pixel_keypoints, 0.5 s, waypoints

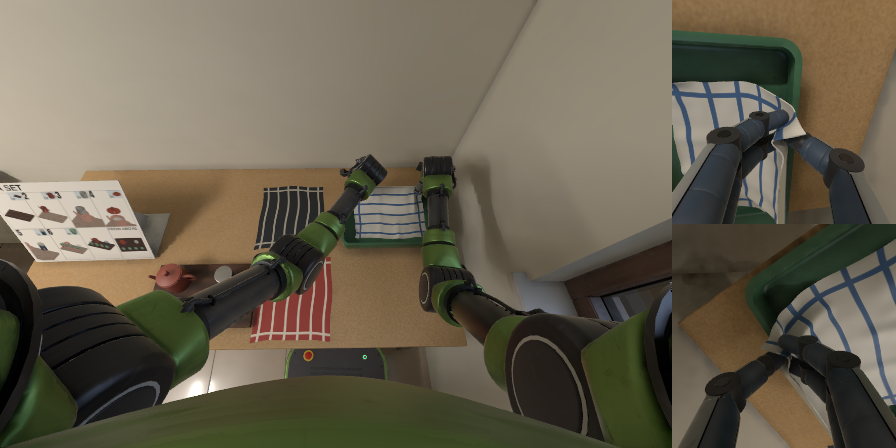R 313 -135 973, 0 36 93, -40 86 -33, 0, tips 0 -3 146, 12 3 147, -12 4 147. L 98 -133 972, 0 36 93, 3 -93 36, 0, tips 0 3 145, 12 -4 147, -12 -4 147. Base. Camera 1655, 0 -48 -88

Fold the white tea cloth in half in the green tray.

R594420498584442498582449498t500531478i500476486m500476486 L529420497525443498525450498t500471480i500525485m500524485 B500500500
